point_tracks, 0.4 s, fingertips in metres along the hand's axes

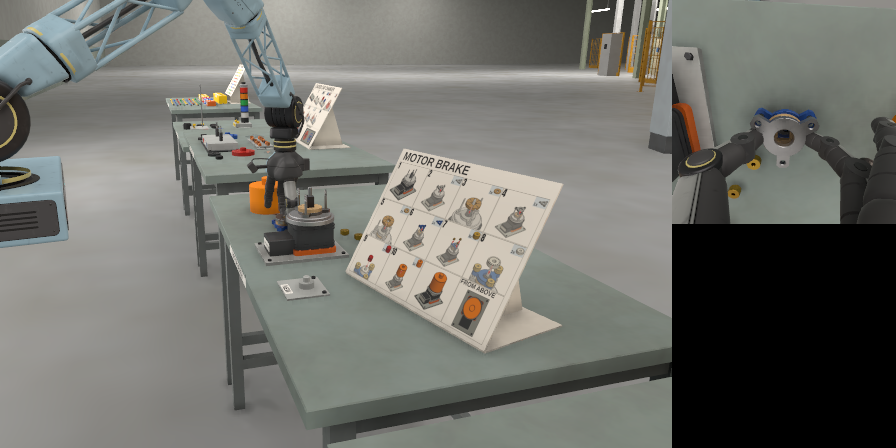R -134 -25 1611, 0 96 28, -29 -27 92, 51, tips 0 -38 176, 30 115 165, 0 36 178, -30 114 166. Base. Camera 472, 0 -96 -28
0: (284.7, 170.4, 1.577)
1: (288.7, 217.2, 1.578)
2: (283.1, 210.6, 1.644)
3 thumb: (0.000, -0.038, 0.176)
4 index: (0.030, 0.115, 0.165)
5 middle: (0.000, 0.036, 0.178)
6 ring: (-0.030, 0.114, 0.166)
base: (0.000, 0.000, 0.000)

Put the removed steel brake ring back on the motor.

0: (284.3, 162.4, 1.572)
1: (287.8, 208.7, 1.580)
2: (283.3, 203.7, 1.632)
3 thumb: (0.000, -0.019, 0.171)
4 index: (0.030, 0.102, 0.173)
5 middle: (0.000, 0.007, 0.169)
6 ring: (-0.030, 0.103, 0.173)
